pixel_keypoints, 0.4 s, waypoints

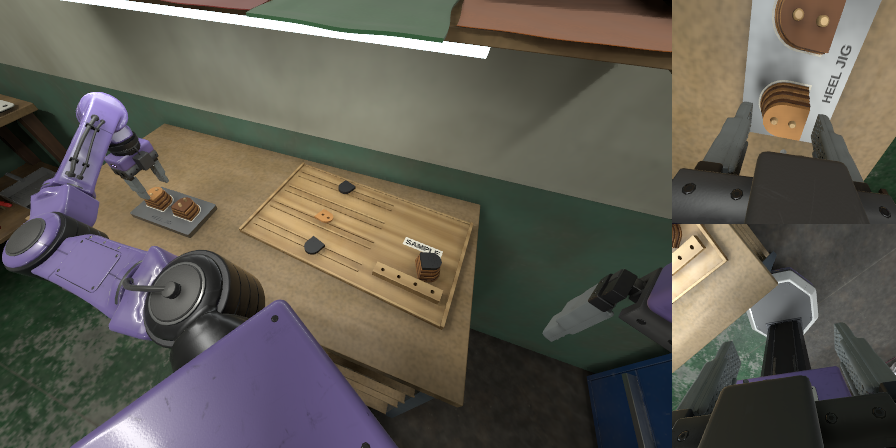R 254 131 241, 0 63 78, 64 59 -48, 94. L -502 -104 745, -1 62 78, -35 73 -59, 60. Base. Head 50 51. Camera 597, 0 -63 -78

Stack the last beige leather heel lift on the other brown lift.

R905649499 L355390475370461475377430480 B500500500
